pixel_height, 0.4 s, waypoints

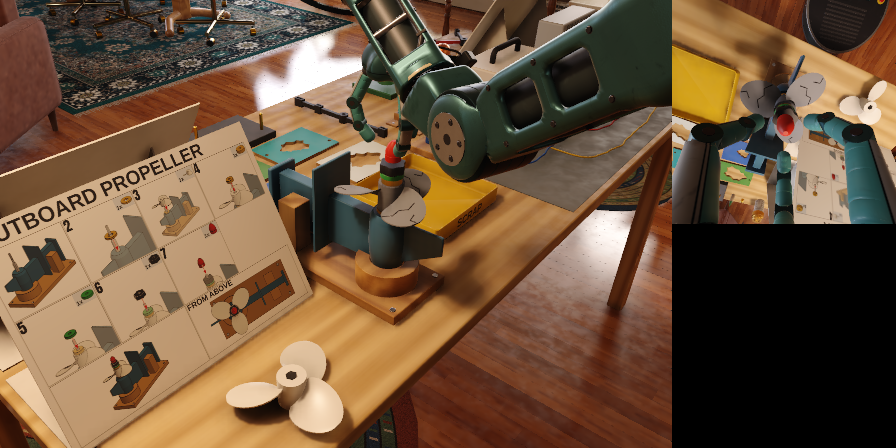R 84 399 836, 0 100 0, -76 0 -65, 54, tips 0 -35 153, 30 18 152, -31 18 152. Base. Camera 674, 0 55 83, 100 0 0

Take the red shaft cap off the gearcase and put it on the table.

R392148254500500500479t500514500i490494500m510494500
